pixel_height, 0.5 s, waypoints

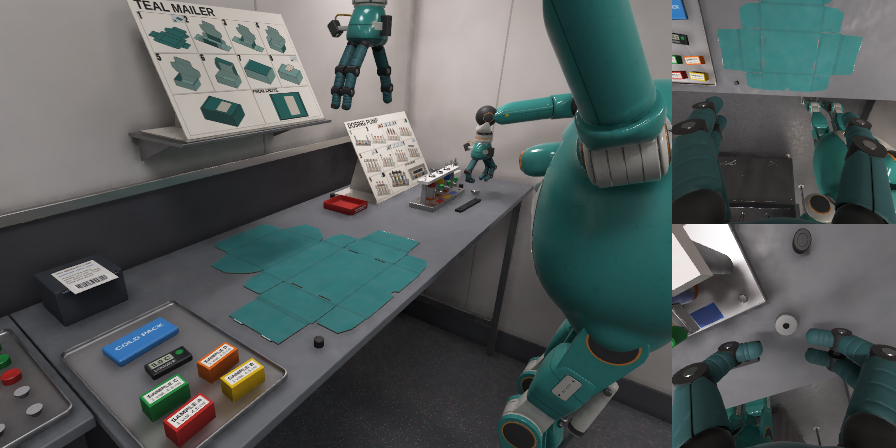R 522 410 1404, 1 100 1, 85 -2 53, 42, tips 0 -30 129, 12 29 130, -12 29 131. L 55 63 760, -1 100 0, 62 1 78, 126, tips 0 75 145, 12 -74 147, -12 -74 147. Base. Camera 461, 0 38 92, 100 0 0

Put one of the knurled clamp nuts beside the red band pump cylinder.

R475190015500500500499t500500500i500500500m500500500 L365097398 B500500500
